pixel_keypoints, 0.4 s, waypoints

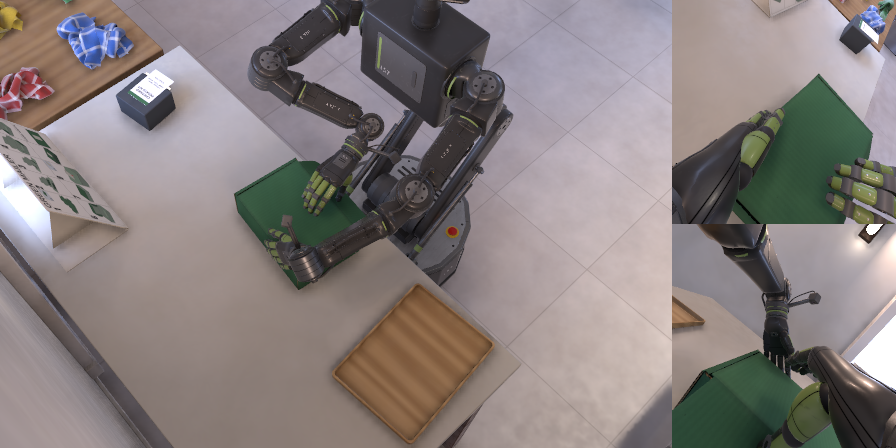R -22 -50 1872, -34 80 50, -50 30 -81, 96, tips 15 -12 122, 21 106 124, 4 107 126, -13 107 121, -28 104 102. L -80 25 1850, 40 -38 83, 83 -23 -51, 30, tips 55 -104 75, 27 -145 95, 5 -153 102, -17 -144 98, -40 -124 84. Base. Camera 2506, 1 -50 -87

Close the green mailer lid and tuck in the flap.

R506410500500461498479478500t498505501i500500500m500501499r500500500l500500500 L445543501474510502461516500t500500500i499501502r500500499l501501502 B500500500
